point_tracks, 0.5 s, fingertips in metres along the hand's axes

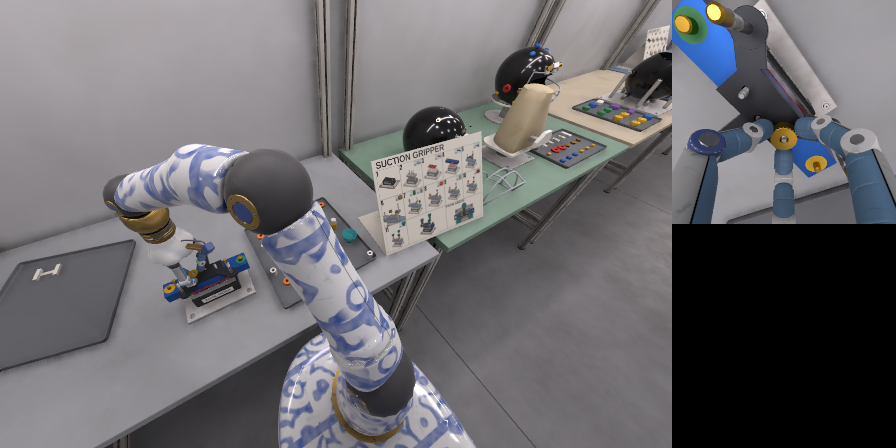R -359 122 622, 0 69 73, -62 57 -54, 23, tips 0 -20 147, 18 9 147, -16 9 146. Base. Head -30 47. Camera 657, 0 -68 -73
0: (167.1, 241.5, 0.535)
1: (198.6, 266.2, 0.634)
2: (182.7, 277.8, 0.611)
3 thumb: (0.000, -0.020, 0.147)
4 index: (0.018, 0.009, 0.147)
5 middle: (-0.016, 0.009, 0.146)
base: (0.000, 0.000, 0.000)
head: (-0.524, 0.819)

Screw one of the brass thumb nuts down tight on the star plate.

0: (167.0, 241.3, 0.535)
1: (190.5, 264.7, 0.636)
2: (190.8, 279.1, 0.608)
3 thumb: (0.000, -0.020, 0.146)
4 index: (0.017, 0.010, 0.147)
